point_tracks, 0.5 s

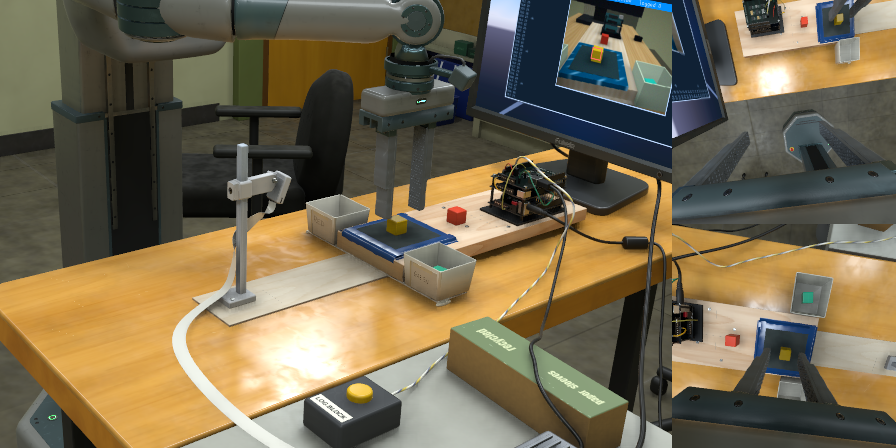R 89 -27 1308, -4 93 38, -78 20 -59, 50. L 96 -334 1549, -5 92 38, -78 20 -59, 128. Camera 544, 5 -92 -38
0: (405.8, 119.2, 1.262)
1: (418.1, 198.4, 1.328)
2: (380.4, 208.2, 1.287)
10: (399.3, -57.6, 1.503)
11: (359.2, 22.0, 1.505)
12: (426.5, 15.1, 1.593)

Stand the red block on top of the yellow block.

0: (438.5, 96.0, 1.278)
1: (449.1, 175.5, 1.344)
2: (412.9, 184.4, 1.303)
10: (399.3, -57.5, 1.503)
11: (359.3, 22.0, 1.505)
12: (426.5, 15.2, 1.593)
